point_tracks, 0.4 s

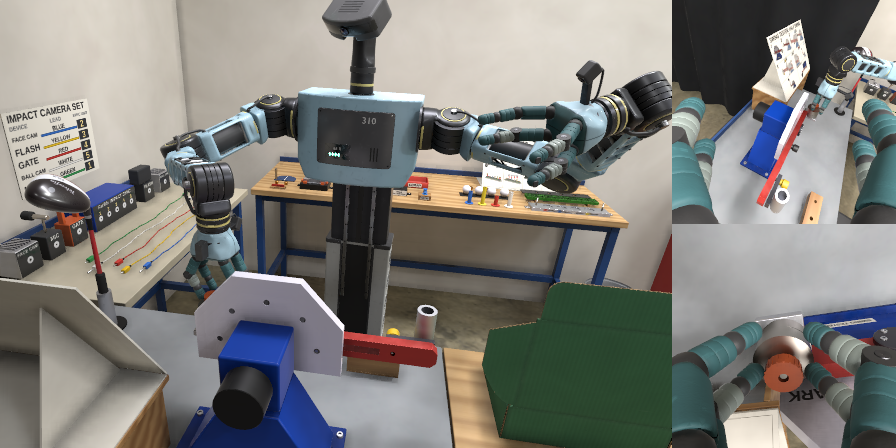R -230 130 845, -5 92 39, 96 16 -25, 30, tips 19 -24 131, 19 22 131, -19 25 131, -19 -25 131. L 252 -111 626, -95 31 -7, -24 -56 79, 112, tips 18 66 131, 19 -66 131, -19 -66 131, -19 66 131. Base. Camera 1513, 4 -92 -39
0: (213.3, 233.6, 0.798)
1: (205.9, 287.0, 0.852)
2: (228.5, 291.9, 0.839)
3: (0.019, -0.024, 0.131)
4: (0.019, 0.022, 0.131)
5: (-0.019, 0.025, 0.131)
6: (-0.019, -0.025, 0.131)
10: (585.1, 121.6, 0.634)
11: (486.0, 128.5, 0.678)
12: (537.3, 167.3, 0.574)
13: (0.018, 0.066, 0.131)
14: (0.019, -0.066, 0.131)
15: (-0.019, -0.066, 0.131)
16: (-0.019, 0.066, 0.131)
base: (0.000, 0.000, 0.000)

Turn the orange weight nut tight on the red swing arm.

0: (202.1, 232.8, 0.792)
1: (193.9, 294.2, 0.821)
2: (218.9, 284.1, 0.858)
3: (0.019, -0.025, 0.131)
4: (0.019, 0.026, 0.131)
5: (-0.019, 0.026, 0.131)
6: (-0.019, -0.027, 0.131)
10: (584.9, 121.5, 0.634)
11: (485.8, 128.3, 0.678)
12: (537.1, 167.2, 0.574)
14: (0.019, -0.066, 0.130)
15: (-0.019, -0.067, 0.131)
